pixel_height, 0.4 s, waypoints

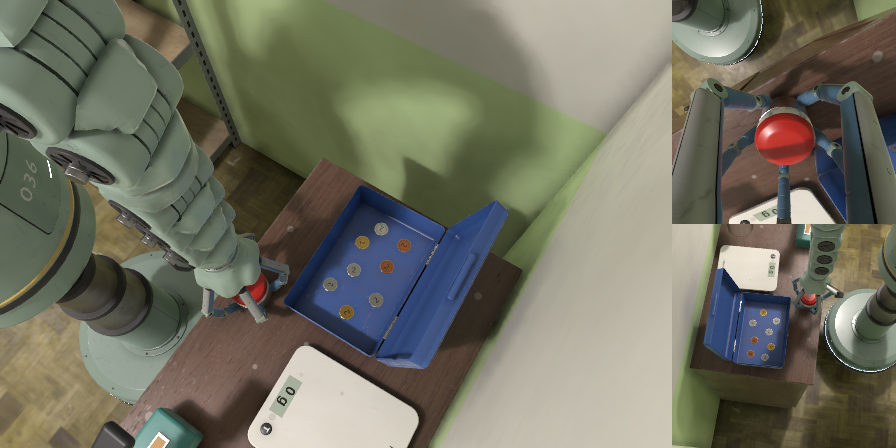R -173 805 218, 3 100 0, 90 -3 -43, 58, tips 0 -35 191, 34 -11 191, 21 29 191, -20 28 191, -33 -11 191. Camera 828, -3 92 39, 100 4 0

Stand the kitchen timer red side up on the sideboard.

R250290023500500500506t500496500i503499500m502503500r498503500l497499499
